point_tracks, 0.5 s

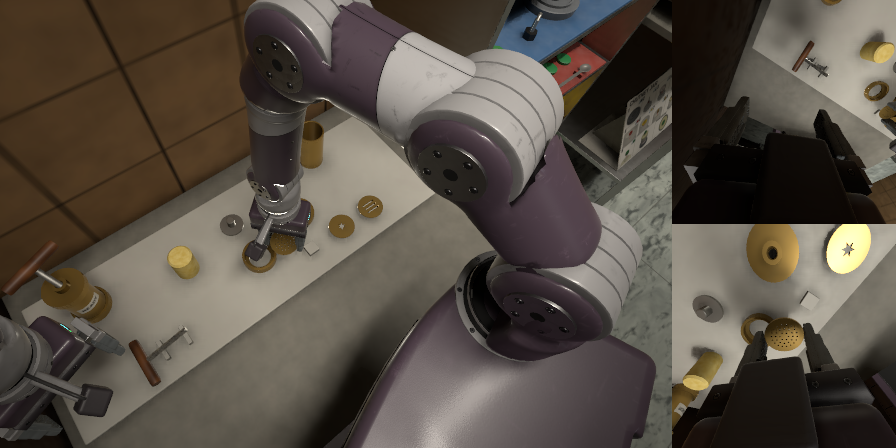R -99 29 806, -5 45 89, 98 19 -4, 53. L -309 193 512, -5 46 89, 50 -76 42, 94. Base. Camera 822, 5 -46 -89
0: (278.9, 207.7, 0.699)
1: (264.3, 234.8, 0.807)
2: (302.1, 242.0, 0.804)
10: (18.7, 367.1, 0.406)
11: (113.4, 341.4, 0.536)
12: (41.9, 427.8, 0.488)
base: (0.000, 0.000, 0.000)

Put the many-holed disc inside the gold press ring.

0: (245.8, 212.3, 0.698)
1: (238.2, 239.6, 0.806)
2: (270.5, 245.5, 0.804)
10: (18.0, 367.4, 0.406)
11: (112.8, 341.4, 0.536)
12: (41.4, 427.8, 0.489)
